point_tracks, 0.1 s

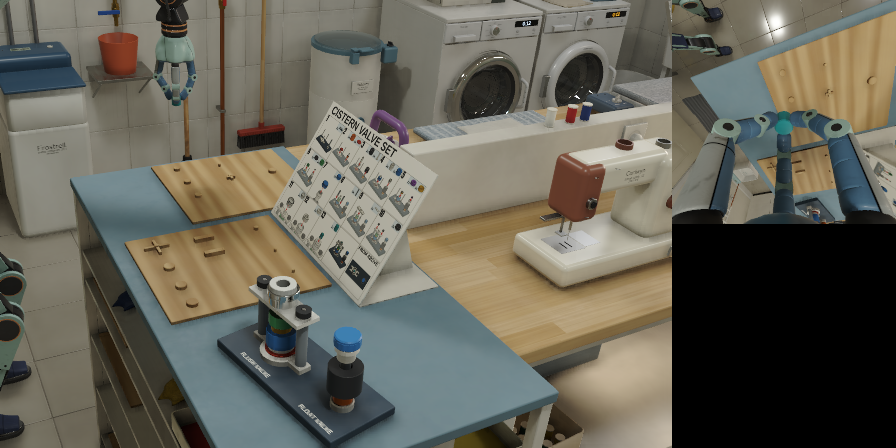R -386 -311 1935, -7 88 48, 94 22 -27, 17, tips 0 -17 146, 15 8 147, -15 9 146. Base. Camera 902, 6 -87 -48
0: (173.8, 45.6, 1.878)
1: (168.4, 93.0, 1.940)
2: (182.0, 95.8, 1.930)
3: (0.000, -0.017, 0.146)
4: (0.015, 0.008, 0.147)
5: (-0.015, 0.009, 0.146)
base: (0.000, 0.000, 0.000)

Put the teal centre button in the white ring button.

0: (172.7, 45.7, 1.874)
1: (170.1, 93.7, 1.935)
2: (178.3, 95.3, 1.929)
3: (0.000, -0.010, 0.144)
4: (0.005, 0.002, 0.142)
5: (-0.005, 0.004, 0.142)
base: (-0.016, -0.026, 0.000)
